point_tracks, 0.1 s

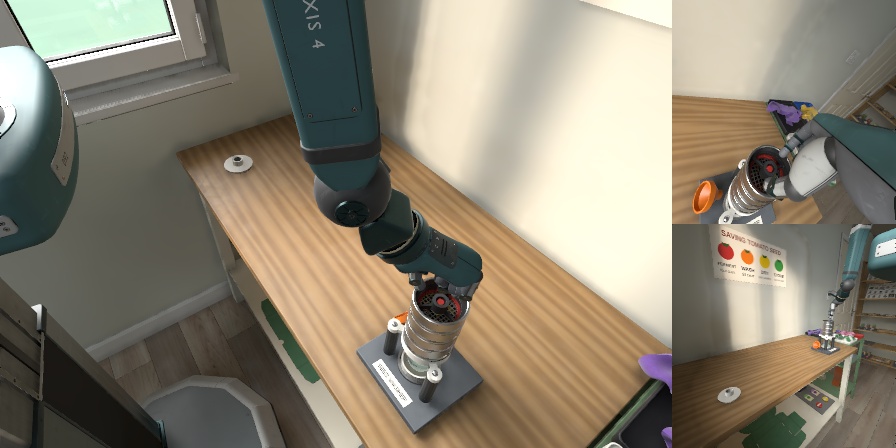R 142 88 544, 6 54 84, 96 20 -20, 21, tips 15 22 124, 15 72 126, 6 44 75. Camera 718, 0 -69 -72
0: (454.7, 243.2, 0.443)
1: (423.1, 283.4, 0.548)
2: (453.3, 290.3, 0.540)
3: (0.015, 0.022, 0.124)
4: (0.015, 0.072, 0.126)
5: (0.006, 0.044, 0.075)

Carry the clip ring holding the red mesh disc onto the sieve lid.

0: (453.5, 253.9, 0.446)
1: (426.4, 286.4, 0.555)
2: (454.6, 295.0, 0.545)
3: (0.015, 0.024, 0.123)
4: (0.015, 0.069, 0.125)
5: (0.006, 0.043, 0.075)
